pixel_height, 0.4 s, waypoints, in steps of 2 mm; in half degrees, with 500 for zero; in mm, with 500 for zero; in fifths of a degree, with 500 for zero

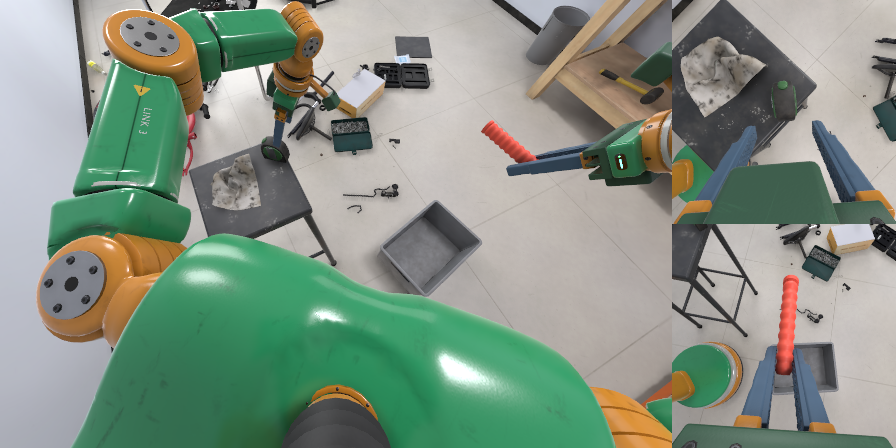R 310 314 225, -26 87 41, 85 1 53, 17. L -129 423 408, -33 94 10, 26 -1 96, 66. Head 19 69. Camera 1194, 0 93 36, 100 0 0

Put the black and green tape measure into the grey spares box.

R521165440500500500483 L277149342500501501500
